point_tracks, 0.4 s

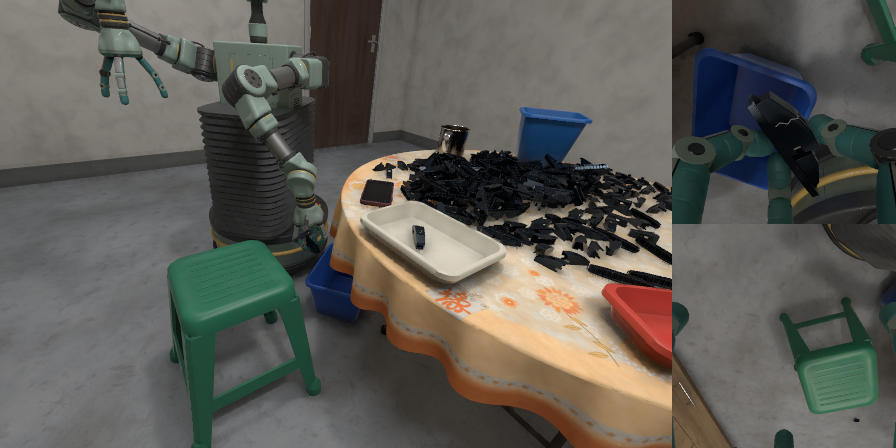R -544 -345 822, -5 87 48, 98 15 -15, 142, tips 0 -82 147, 71 41 147, -71 41 147. L -74 64 1010, 10 84 54, -87 33 -36, 22, tips 0 28 147, 9 -10 142, -10 -10 142. Camera 900, 5 -87 -48
0: (118.1, 41.5, 0.764)
1: (104.8, 91.2, 0.835)
2: (158.1, 96.1, 0.810)
3: (0.000, -0.082, 0.147)
4: (0.071, 0.041, 0.147)
5: (-0.071, 0.041, 0.147)
10: (307.0, 211.2, 0.945)
11: (306.6, 244.9, 1.002)
12: (318.0, 240.4, 1.017)
13: (0.000, 0.028, 0.147)
14: (0.009, -0.010, 0.142)
15: (-0.010, -0.010, 0.142)

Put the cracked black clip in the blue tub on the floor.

0: (118.2, 41.5, 0.764)
1: (104.8, 91.2, 0.835)
2: (158.1, 96.1, 0.810)
10: (315.3, 231.2, 1.032)
11: (318.2, 259.9, 1.094)
12: (324.9, 256.9, 1.102)
13: (0.000, 0.008, 0.138)
14: (0.012, 0.003, 0.140)
15: (-0.014, 0.002, 0.140)
